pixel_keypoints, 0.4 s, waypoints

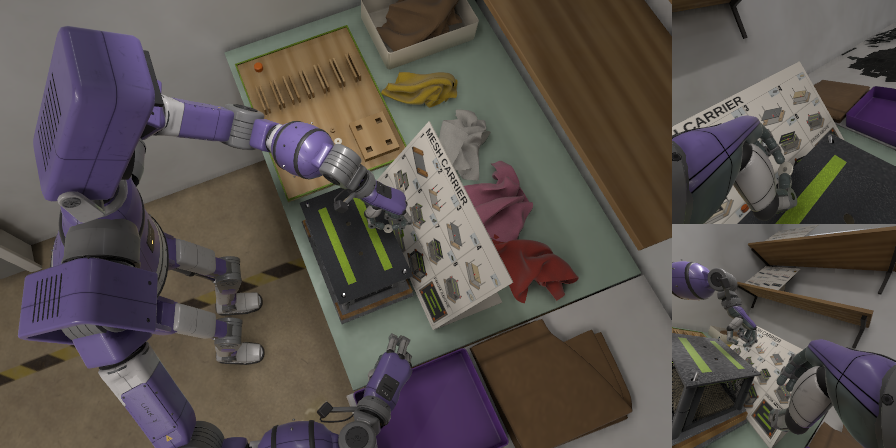R 110 264 1156, 14 -21 97, 52 -81 -26, 34, tips 15 23 124, 24 71 125, 6 71 125, -10 40 66. L 121 10 1289, 4 61 79, -100 -1 6, 7, tips 17 -31 106, 18 -62 108, 6 -44 64, -10 -43 57. Base. Camera 1414, -5 -35 -94

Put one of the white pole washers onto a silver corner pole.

R548728500543703501559670499t500499500i500500500m500500500r500500500 L566504480560554479568554479t500497498i501504498m500500500r500500500 B500500500
